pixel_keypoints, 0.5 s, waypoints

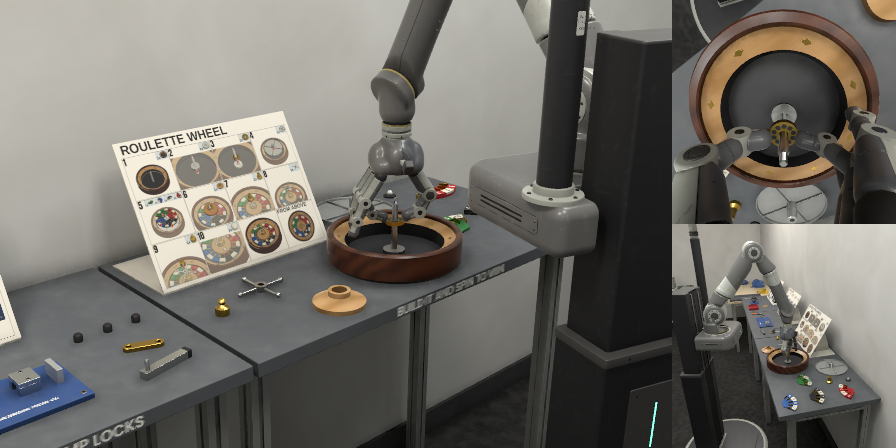R 120 -10 1799, 0 94 35, -99 5 -14, 28, tips 0 -27 158, 30 90 179, 0 24 160, -30 81 181. Base. Camera 701, 0 -94 -35

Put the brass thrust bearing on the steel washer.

R559418504563500502550501504t500506497i500486505m500489495r500483503 B500500500
